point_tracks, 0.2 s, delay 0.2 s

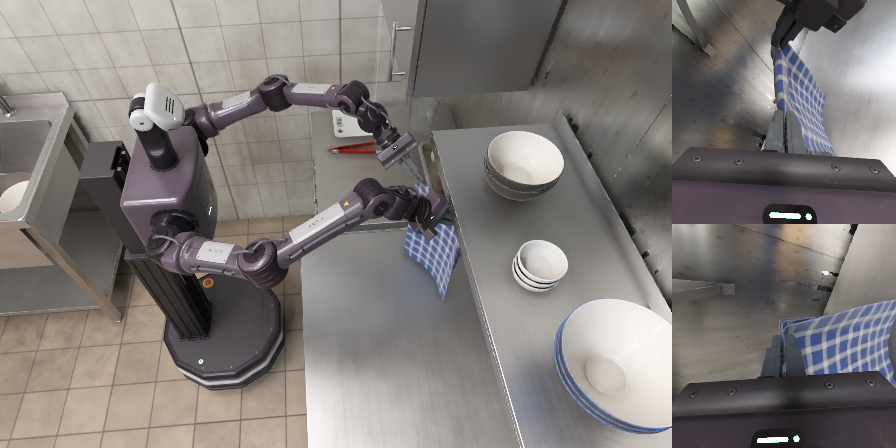R 313 -9 1207, 83 19 53, -47 75 46, 4. L 227 -126 1288, 62 78 7, -78 59 22, 2. Camera 2172, -2 -59 -81
0: (422.0, 209.9, 1.144)
1: (458.6, 216.0, 1.201)
2: (453.2, 223.0, 1.212)
10: (391.0, 142.5, 1.279)
11: (414.1, 179.7, 1.291)
12: (420.7, 174.7, 1.286)

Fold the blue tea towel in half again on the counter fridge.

0: (424.8, 209.9, 1.142)
1: (461.2, 215.0, 1.200)
2: (455.3, 222.8, 1.212)
10: (390.1, 143.5, 1.279)
11: (414.4, 179.7, 1.291)
12: (420.2, 175.2, 1.286)
